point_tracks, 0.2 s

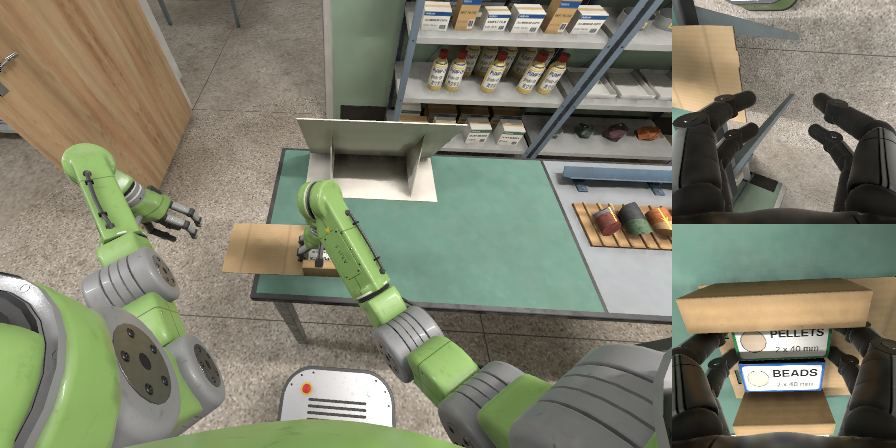R -32 86 794, 0 53 85, -100 -5 3, 93, tips 18 -57 147, 18 52 147, -18 53 147, -18 -56 146. L -405 18 773, 33 52 79, -94 14 31, 54, tips 18 35 146, 18 -35 146, -18 -35 146, -18 35 146. Base. Head 4 58. Camera 1598, 0 -53 -85
0: (321.9, 232.5, 0.692)
1: (343.9, 255.4, 0.792)
2: (302.9, 253.2, 0.795)
3: (0.018, -0.057, 0.147)
4: (0.018, 0.052, 0.147)
5: (-0.018, 0.053, 0.147)
6: (-0.018, -0.056, 0.146)
10: (145.5, 204.1, 0.679)
11: (172.8, 231.5, 0.784)
12: (194.4, 227.9, 0.762)
13: (0.018, 0.035, 0.146)
14: (0.018, -0.035, 0.146)
15: (-0.018, -0.035, 0.146)
16: (-0.018, 0.035, 0.146)
base: (0.000, 0.000, 0.000)
head: (0.071, 1.014)

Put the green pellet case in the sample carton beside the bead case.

0: (321.6, 232.4, 0.692)
1: (341.0, 255.2, 0.792)
2: (305.1, 253.4, 0.795)
3: (0.018, -0.054, 0.148)
4: (0.018, 0.047, 0.147)
5: (-0.018, 0.048, 0.147)
6: (-0.018, -0.050, 0.147)
10: (145.4, 204.2, 0.678)
11: (172.7, 231.6, 0.784)
12: (194.5, 228.0, 0.761)
15: (-0.018, -0.034, 0.146)
